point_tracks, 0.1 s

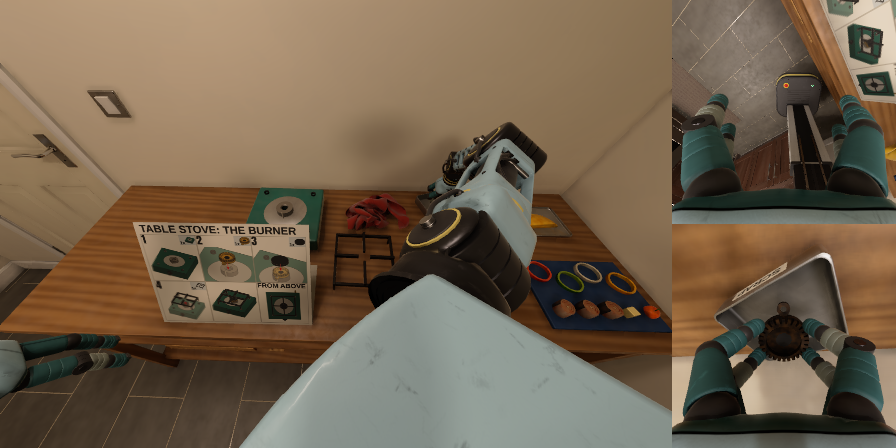R 411 -99 880, 15 39 91, -97 -11 21, 38, tips 19 -27 130, 19 27 130, -19 28 131, -19 -28 131. L -352 216 280, 0 64 77, 62 -60 51, 112, tips 19 66 131, 19 -66 131, -19 -66 131, -19 66 131. Base. Head -52 50. Camera 671, 0 -64 -77
0: (449.4, 180.6, 0.770)
1: (447.7, 198.4, 0.874)
2: (431.9, 197.1, 0.886)
3: (0.019, -0.027, 0.130)
4: (0.019, 0.027, 0.130)
5: (-0.019, 0.028, 0.131)
6: (-0.019, -0.028, 0.131)
10: (-84.9, 389.0, 0.188)
11: (112.2, 349.4, 0.313)
12: (-21.9, 456.0, 0.246)
13: (0.019, 0.066, 0.131)
14: (0.019, -0.066, 0.131)
15: (-0.019, -0.066, 0.131)
16: (-0.019, 0.066, 0.131)
base: (0.000, 0.000, 0.000)
head: (-0.908, 0.871)

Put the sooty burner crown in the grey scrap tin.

0: (448.1, 183.5, 0.781)
1: (444.6, 200.5, 0.886)
2: (433.0, 199.6, 0.895)
3: (0.019, -0.021, 0.129)
4: (0.020, 0.016, 0.128)
5: (-0.018, 0.016, 0.128)
6: (-0.018, -0.017, 0.128)
10: (-85.6, 389.7, 0.187)
11: (112.0, 349.6, 0.313)
12: (-22.1, 456.3, 0.246)
